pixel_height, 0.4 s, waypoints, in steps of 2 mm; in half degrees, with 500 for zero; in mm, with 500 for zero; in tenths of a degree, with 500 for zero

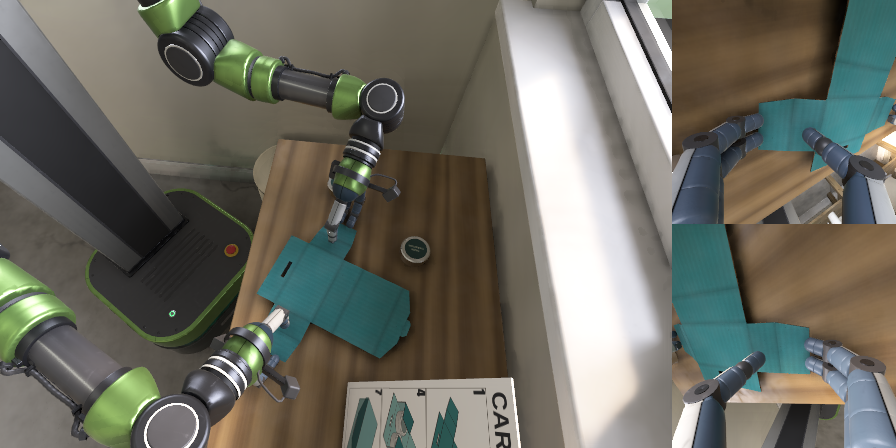R -98 612 114, 18 92 35, -43 39 -81, 43, tips 0 -29 146, 12 30 147, -12 31 147. L 10 612 326, -18 92 -35, -42 -39 -82, 42, tips 0 29 145, 12 -30 147, -12 -30 147. Base. Camera 1380, 0 88 48, 100 0 0

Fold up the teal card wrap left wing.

R275337387501500499495t500500500i500495500m500495500 L338226386499500501494t500500501i500507500m500505499 B500500500
